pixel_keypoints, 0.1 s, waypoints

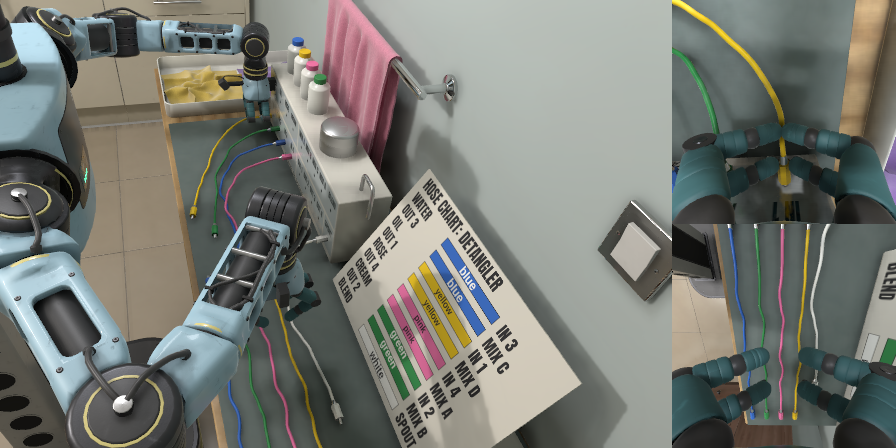R -100 147 817, -10 71 69, 94 -17 31, 24, tips 19 -20 109, 19 20 109, -19 20 109, -19 -20 109. L -211 -271 1349, -10 71 70, -25 -69 68, 0, tips 19 5 110, 19 -9 110, -19 -12 109, -19 12 109. Base. Camera 1590, 10 -71 -69

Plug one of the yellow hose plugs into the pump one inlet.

R439562501423640500452631501t500500500i500501499m500500500r500499499 L420284501420342501421349501t500495497i500508495m500506496r500494497 B500500500
